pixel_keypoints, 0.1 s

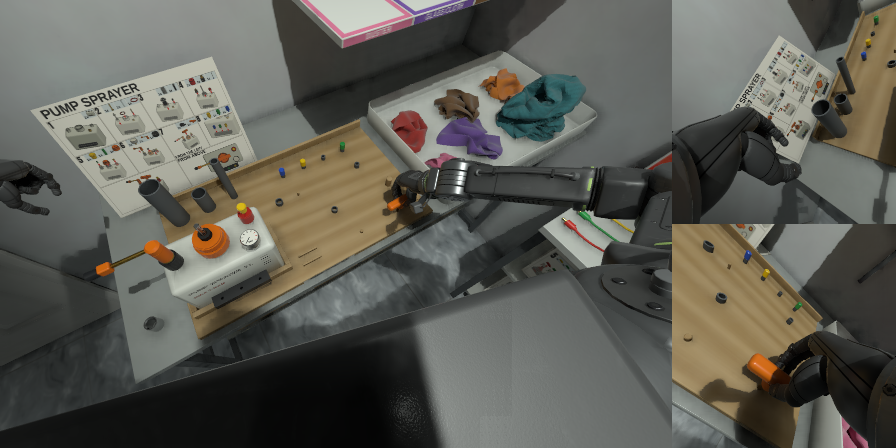R 175 -65 720, 0 49 87, -49 -76 42, 16, tips 13 24 104, 21 53 105, 6 54 105, -8 34 48, -18 35 43. L -517 -43 489, 0 48 88, -5 87 -48, 16, tips 13 -19 105, 13 -60 105, 5 -36 62, -8 -34 55, -18 -32 50. Base. Head -15 61. Camera 681, 0 -48 -88

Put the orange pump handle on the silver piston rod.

R572413477564464484558456476t504526489i497485494m499487494r500501499l500500500 L140392500t501501500i500500500m500500500r500500500l500500500 B500500500
